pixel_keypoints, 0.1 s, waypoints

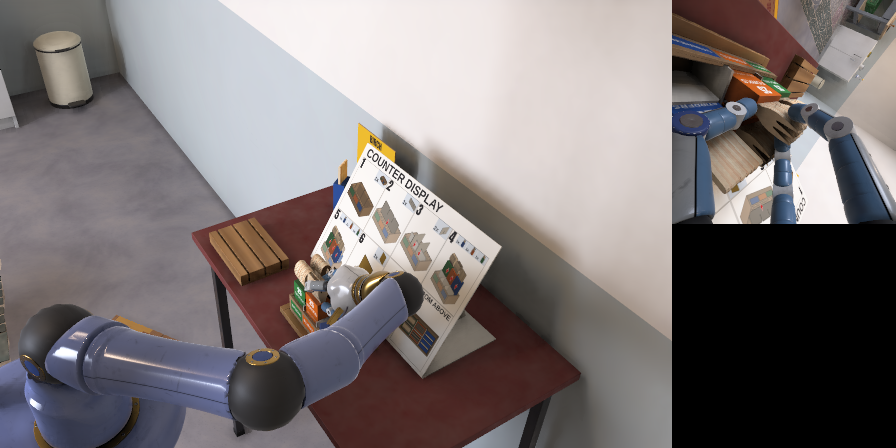R -28 122 1268, -52 4 85, -27 -95 -13, 33, tips 0 -39 146, 16 4 149, -17 8 150. Base. Camera 1812, 1 -79 -61

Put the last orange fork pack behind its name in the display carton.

R518598500489614500481572500t500500500i508505500m494503500 B500501500
